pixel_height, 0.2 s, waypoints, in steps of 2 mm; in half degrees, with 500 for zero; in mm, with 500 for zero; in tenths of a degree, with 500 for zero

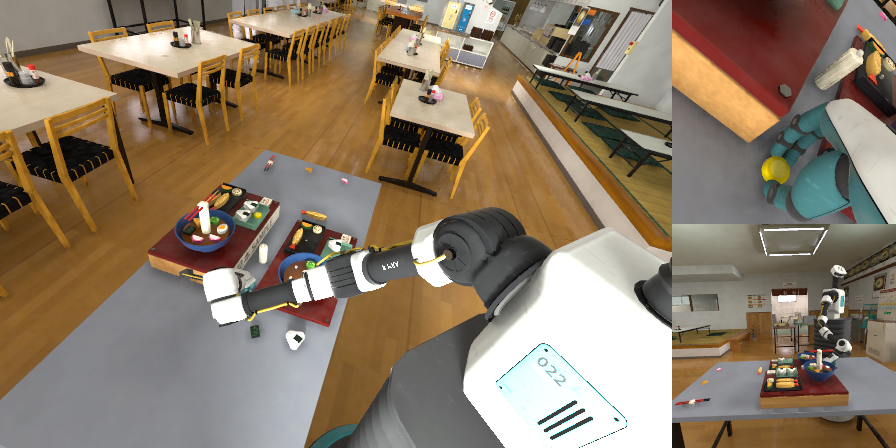R -168 827 581, 0 100 0, 17 0 98, 21, tips 16 30 124, 24 66 125, 7 65 125, -10 40 62, -21 39 56. Base. Camera 1602, 11 64 76, 99 -17 0

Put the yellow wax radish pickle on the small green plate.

R234293392500500500485t501516495i499491498m500492497r500500497l500500498 B500500500
